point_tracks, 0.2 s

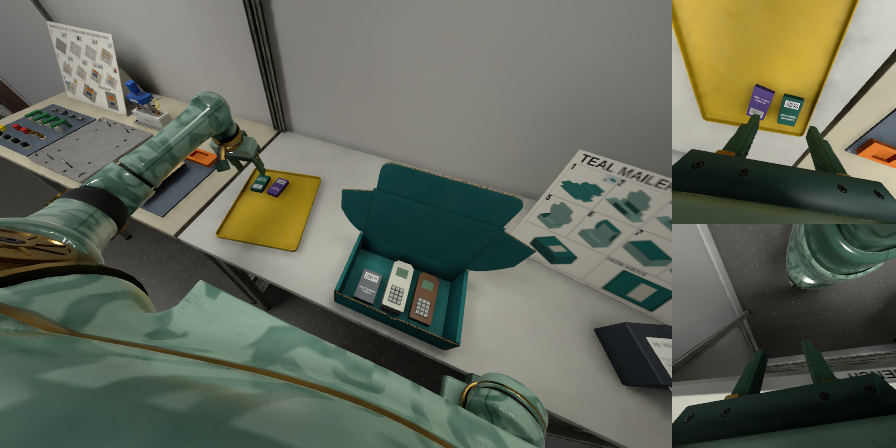R 253 361 469, 16 54 82, -90 -26 35, 50. L -256 -166 690, 7 36 93, -97 -20 15, 65. Base. Head 24 55. Camera 1444, 0 -57 -82
0: (479.7, 406.5, 0.370)
1: (477.7, 409.0, 0.457)
2: (440.6, 390.8, 0.482)
10: (230.4, 140.0, 0.579)
11: (237.1, 165.5, 0.697)
12: (263.0, 170.2, 0.684)
base: (0.000, 0.000, 0.000)
head: (0.416, 0.961)

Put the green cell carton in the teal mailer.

0: (479.7, 406.5, 0.371)
1: (477.7, 409.1, 0.457)
2: (440.7, 390.9, 0.482)
10: (229.0, 139.1, 0.582)
11: (236.0, 164.3, 0.701)
12: (261.7, 168.9, 0.688)
head: (0.414, 0.961)
